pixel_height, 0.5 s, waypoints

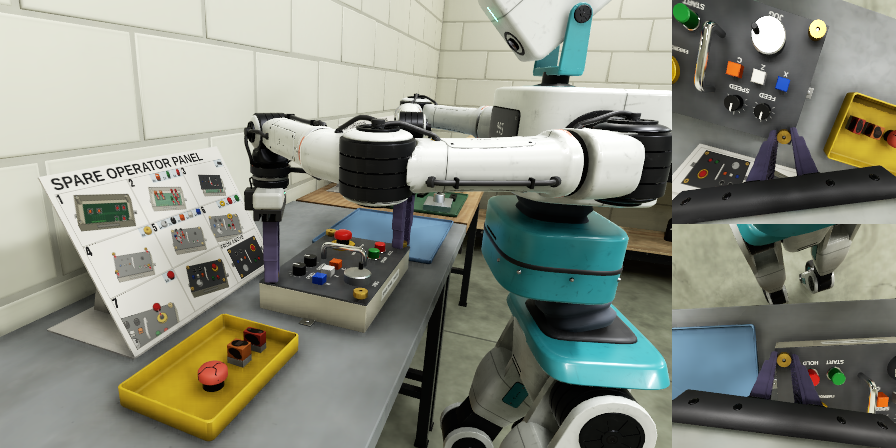R 161 336 968, 0 100 0, -55 0 -83, 25. L -108 336 769, 0 100 0, 5 0 -100, 24. Base. Camera 407, 1 30 96, 100 -3 0

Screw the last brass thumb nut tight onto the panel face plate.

R400240072500526500475 L271271072500505501476 B500500500
